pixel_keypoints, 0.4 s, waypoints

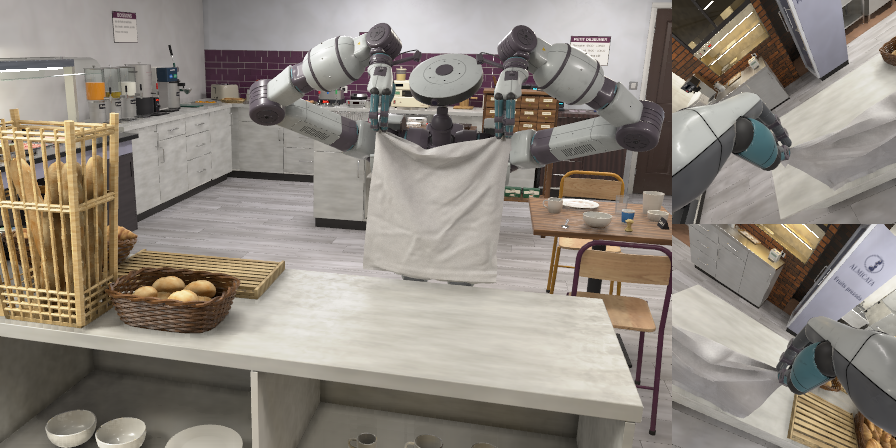R 128 -275 1827, -1 96 27, -24 26 -93, 0, tips 22 55 150, 30 68 153, 6 69 153. L 444 -247 1750, -1 96 27, 25 -26 93, 0, tips 22 -54 151, 30 -70 154, 6 -67 152. Camera 1599, 1 -96 -27

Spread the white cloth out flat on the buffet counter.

R542308480541373480540375480t502509497i500493497m500497499 L667314478663383479663384478t501489496i499510496m500502499
